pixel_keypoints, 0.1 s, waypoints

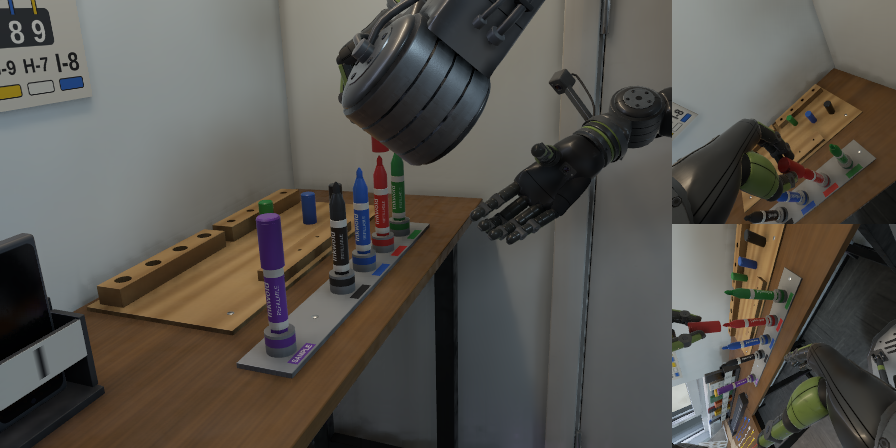R 212 -47 765, -68 19 -71, -44 67 60, 96, tips 15 -12 123, 21 106 124, 4 106 125, -13 107 122, -28 104 102. L 55 -135 805, 6 95 31, 85 11 -52, 14, tips 16 -30 124, 24 -59 125, 6 -59 125, -10 -43 56, -22 -42 51. Camera 1045, -6 -95 -30

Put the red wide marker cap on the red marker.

R712422500700390500643489500t500500500 L536210501547354508533353499t502483495i498509497m500508496r501501500l500500500
